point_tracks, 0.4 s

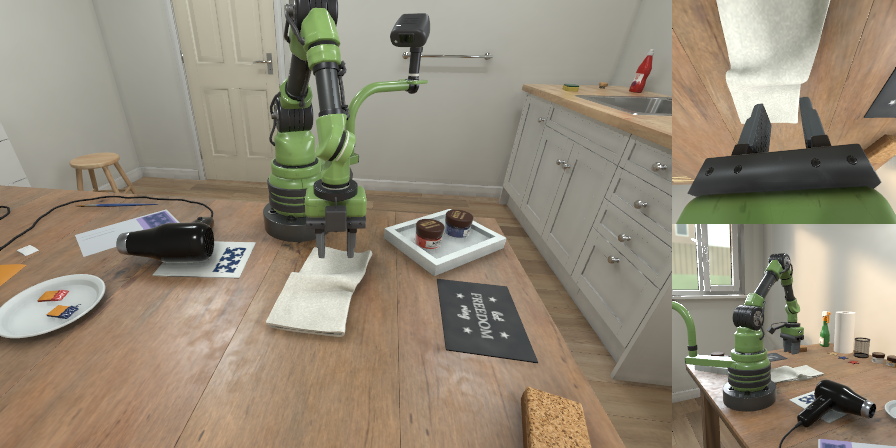R 0 39 584, 1 87 49, 100 -1 0, 38. Camera 424, 0 -88 -48
0: (334.5, 181.1, 0.525)
1: (318.3, 245.7, 0.584)
2: (351.7, 245.4, 0.584)

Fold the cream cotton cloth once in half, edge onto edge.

0: (316.1, 179.2, 0.489)
1: (298.1, 249.5, 0.544)
2: (336.9, 247.3, 0.550)
